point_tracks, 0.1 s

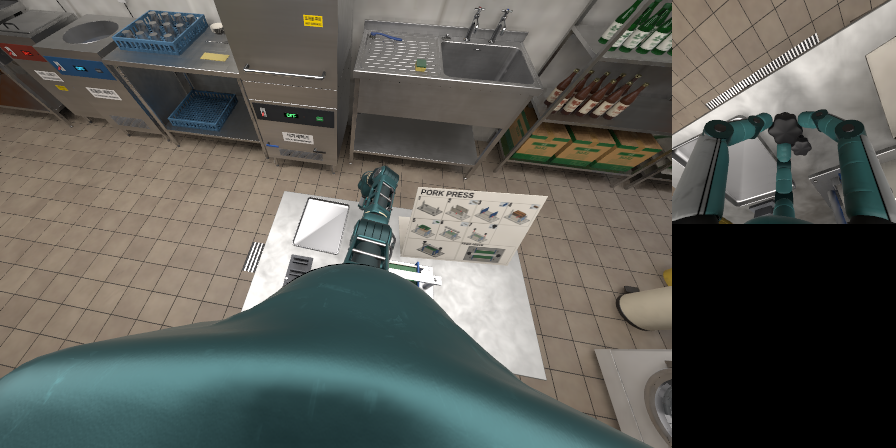R 133 -89 939, 0 48 88, 34 82 -45, 35, tips 0 -25 153, 24 14 152, -22 13 152. Base. Camera 865, 0 -48 -88
0: (370.5, 183.6, 0.834)
1: (364.0, 196.7, 0.951)
2: (369.3, 207.0, 0.926)
3: (0.000, -0.025, 0.153)
4: (0.024, 0.014, 0.152)
5: (-0.022, 0.013, 0.152)
base: (0.000, 0.000, 0.000)

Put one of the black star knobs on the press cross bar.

0: (370.6, 183.2, 0.833)
1: (364.7, 197.7, 0.947)
2: (368.7, 205.2, 0.929)
3: (0.000, -0.012, 0.147)
4: (0.009, 0.002, 0.145)
5: (-0.010, 0.008, 0.147)
